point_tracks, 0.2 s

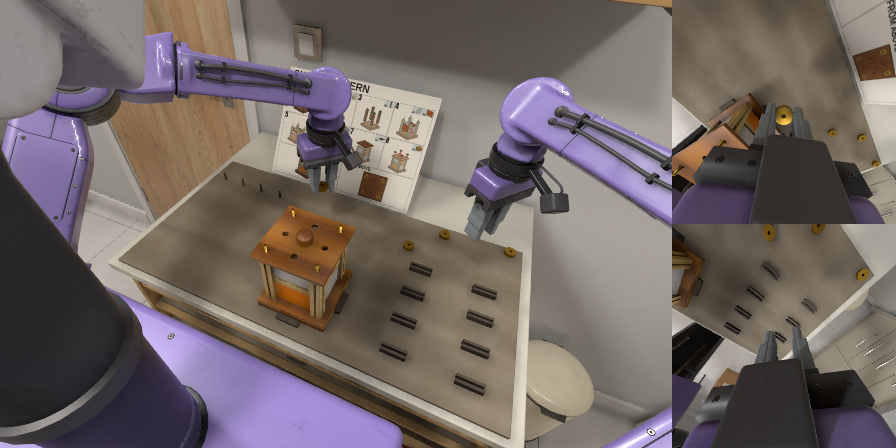R 250 6 580, -4 70 71, 90 -29 33, 24. L -29 -86 716, -7 61 79, 92 -26 29, 24. Base. Camera 626, 3 -70 -71
0: (508.3, 169.8, 0.495)
1: (470.5, 230.4, 0.573)
2: (489.8, 222.8, 0.587)
10: (323.9, 136.6, 0.621)
11: (330.8, 180.3, 0.722)
12: (311.5, 185.0, 0.709)
base: (0.000, 0.000, 0.000)

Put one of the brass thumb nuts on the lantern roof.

0: (508.3, 169.8, 0.494)
1: (470.5, 230.4, 0.572)
2: (489.9, 222.7, 0.587)
10: (312.0, 127.3, 0.568)
11: (314.3, 177.4, 0.665)
12: (305.1, 180.2, 0.658)
